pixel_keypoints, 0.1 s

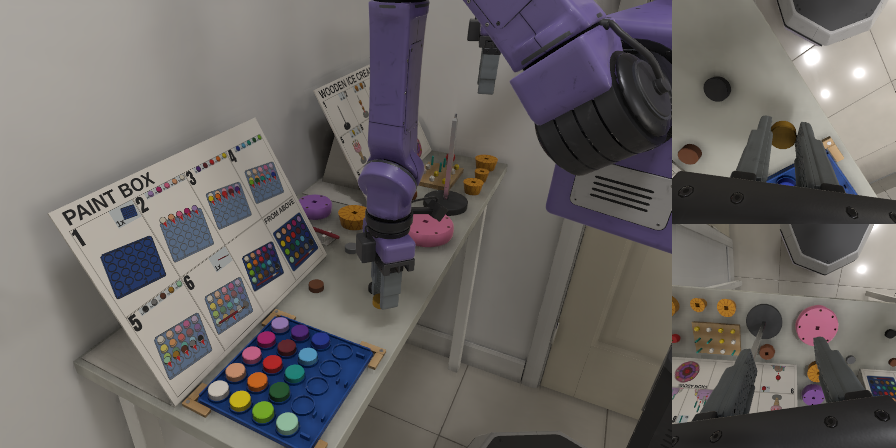R 291 -274 962, 0 87 50, -23 49 -84, 60. L 79 112 795, 1 86 51, 29 49 -83, 27. Base. Camera 1335, 0 -87 -50

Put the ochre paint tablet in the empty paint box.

R658190500647281500648296500 L532533442535644447525619445 B500500500
